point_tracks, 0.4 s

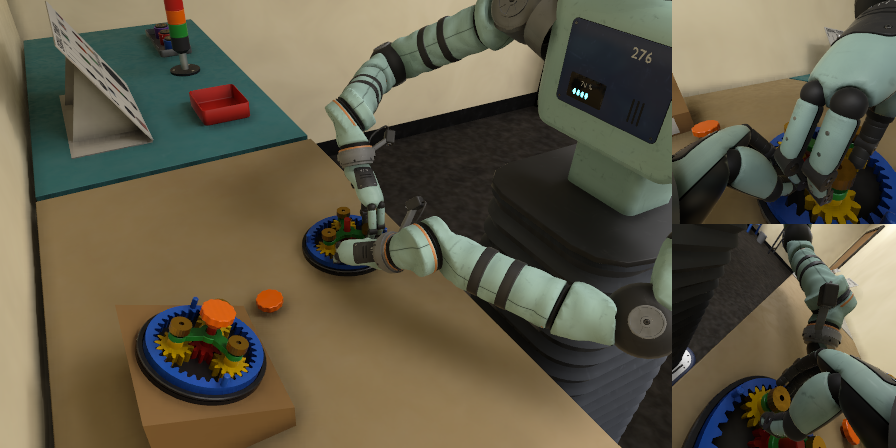R 60 6 942, -1 80 60, 26 58 -77, 32, tips 13 17 104, 18 62 105, 3 62 105. L 27 56 939, -6 18 98, 100 -4 7, 0, tips 14 -31 105, 13 -48 105, 5 -37 63. Base. Camera 620, 0 -80 -60
0: (372.0, 169.2, 0.870)
1: (364.2, 218.3, 0.962)
2: (373.0, 235.3, 0.922)
3: (0.013, 0.017, 0.104)
4: (0.018, 0.062, 0.105)
5: (0.003, 0.062, 0.105)
10: (356.9, 245.0, 0.821)
11: (355.4, 253.7, 0.940)
12: (344.3, 254.2, 0.938)
13: (0.014, -0.031, 0.105)
14: (0.013, -0.048, 0.105)
15: (0.005, -0.037, 0.063)
base: (0.000, 0.000, 0.000)

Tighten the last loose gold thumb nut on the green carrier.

0: (370.5, 169.3, 0.870)
1: (357.2, 224.6, 0.947)
2: (378.5, 229.3, 0.936)
3: (0.013, 0.022, 0.104)
4: (0.018, 0.053, 0.105)
5: (0.003, 0.052, 0.105)
10: (356.3, 249.4, 0.828)
11: (355.1, 258.2, 0.947)
12: (344.1, 258.8, 0.945)
13: (0.005, -0.029, 0.105)
14: (0.012, -0.048, 0.105)
15: (0.004, -0.037, 0.063)
